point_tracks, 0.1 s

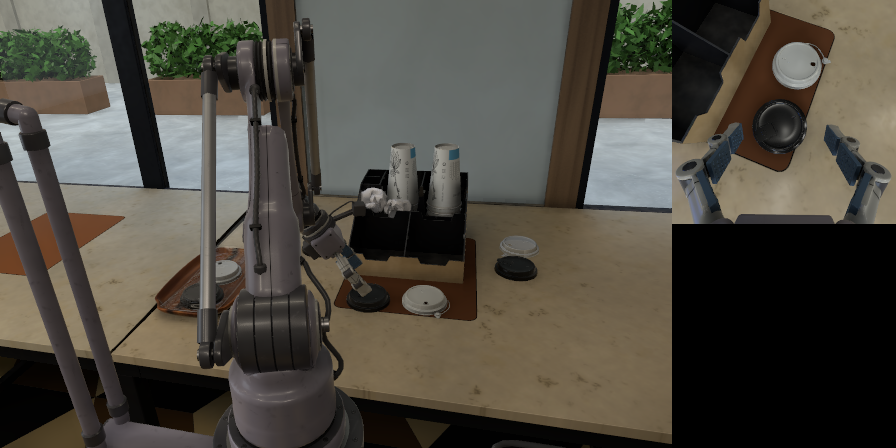R 53 110 1018, 60 70 39, 11 41 -91, 99. Camera 593, -5 -91 -42
0: (325.5, 236.2, 0.972)
1: (356.3, 262.6, 1.072)
2: (365.5, 291.8, 0.964)

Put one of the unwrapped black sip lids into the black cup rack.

0: (331.0, 245.0, 0.989)
1: (360.7, 270.1, 1.089)
2: (370.3, 299.7, 0.982)
